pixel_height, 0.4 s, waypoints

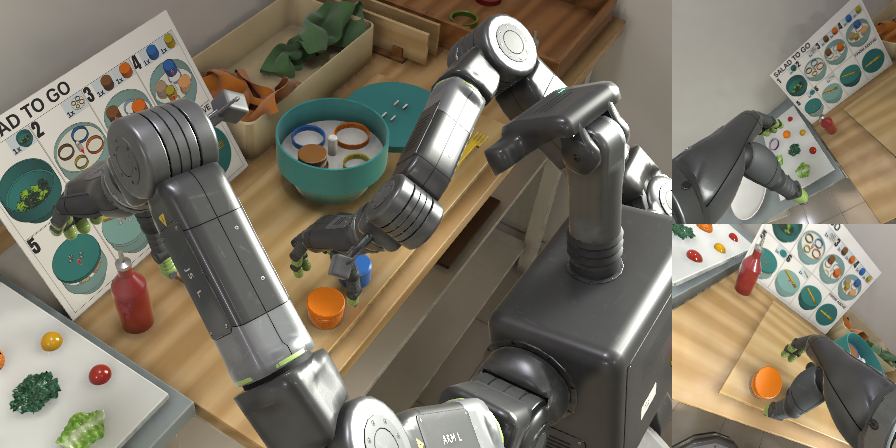R 6 875 741, 0 100 0, -78 0 62, 77, tips 15 1 125, 23 92 126, 6 92 125, -10 40 66, -22 39 60. L -207 630 585, 0 100 0, 80 0 -60, 96, tips 15 12 123, 21 -106 124, 4 -106 125, -13 -107 122, -28 -104 102. Base. Camera 962, 2 71 70, 100 -2 0

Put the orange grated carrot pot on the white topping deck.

R325303041501500499500t500500500i500500500m500500500l500500500 L127241334500500500500 B500500500
